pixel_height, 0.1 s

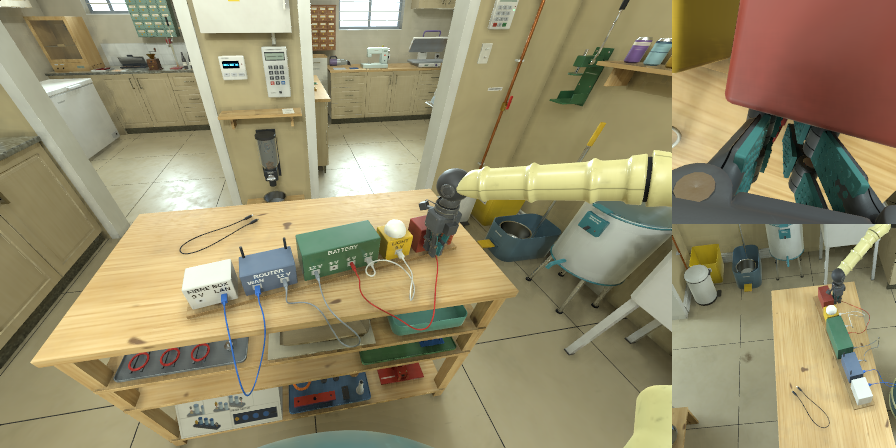R 310 573 600, 0 100 2, 95 0 32, 11. Base. Camera 632, 0 62 78, 100 0 0

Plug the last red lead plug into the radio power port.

R432246060501500500514 B500500500
